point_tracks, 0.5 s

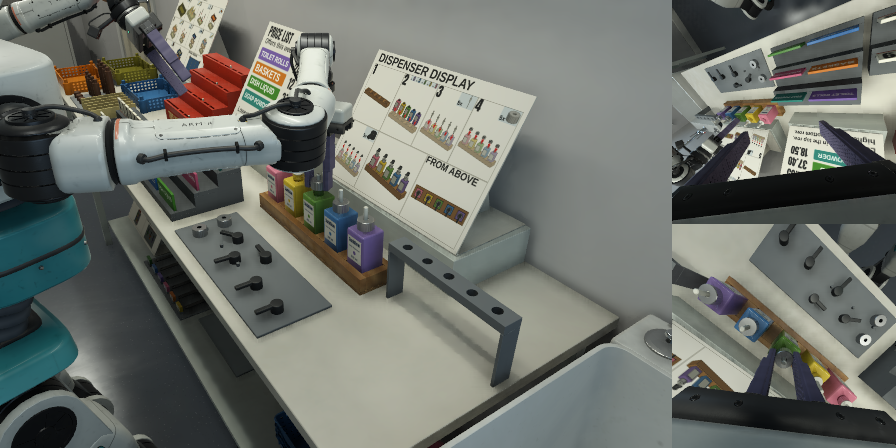R -35 -86 1094, 1 86 51, -91 -21 36, 30. L -355 -326 1245, 60 78 20, -32 0 95, 128. Base. Camera 1445, 0 -86 -51
0: (316.2, 124.2, 1.033)
1: (328.8, 182.9, 1.085)
2: (306.6, 178.5, 1.103)
10: (146.4, 37.5, 1.221)
11: (179.5, 89.0, 1.315)
12: (183.0, 73.2, 1.175)
base: (0.000, 0.000, 0.000)

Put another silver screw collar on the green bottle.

0: (316.2, 126.4, 1.035)
1: (322.1, 183.6, 1.093)
2: (313.3, 181.8, 1.100)
